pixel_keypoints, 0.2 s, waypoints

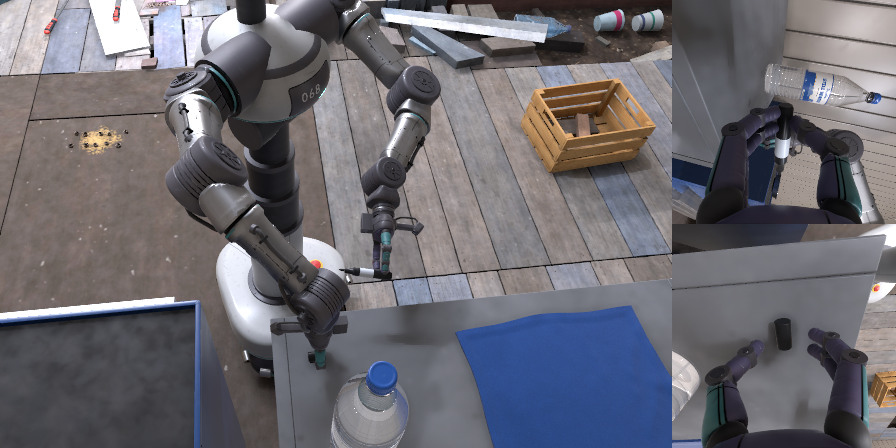R -30 199 892, -5 58 81, -14 -81 57, 36, tips 0 -23 96, 8 25 97, -8 25 97. L 77 76 913, -3 90 -43, 10 -43 -90, 7, tips 0 10 95, 8 -8 96, -8 -9 96. Camera 872, 5 -58 -81

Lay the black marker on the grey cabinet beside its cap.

R490606468490682476486635472t500501500i500496500m500497500 L546470500548565503545572497t500482490i500514493m500515493
